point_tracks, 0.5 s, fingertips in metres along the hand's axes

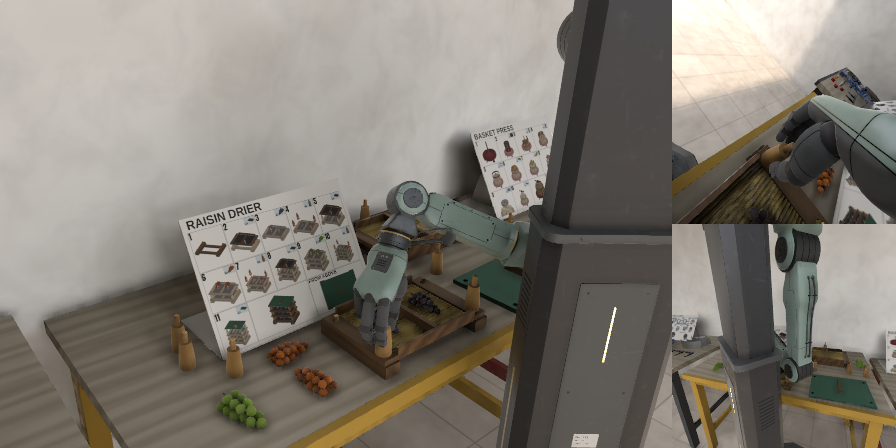R 93 210 1215, -1 91 41, -50 35 -79, 36, tips 19 26 149, 30 81 150, 8 83 150, -13 50 71. Base. Camera 782, 1 -91 -41
0: (385.4, 276.3, 1.166)
1: (388.9, 323.2, 1.237)
2: (376.2, 337.2, 1.193)
3 thumb: (0.019, 0.026, 0.149)
4 index: (0.030, 0.081, 0.150)
5 middle: (0.008, 0.083, 0.150)
6 ring: (-0.013, 0.050, 0.071)
base: (0.000, 0.000, 0.000)

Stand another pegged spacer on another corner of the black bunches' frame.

0: (368.7, 234.8, 1.171)
1: (374.8, 284.3, 1.241)
2: (357.7, 295.9, 1.199)
3 thumb: (0.019, 0.027, 0.148)
4 index: (0.030, 0.084, 0.150)
5 middle: (0.008, 0.085, 0.150)
6 ring: (-0.013, 0.049, 0.079)
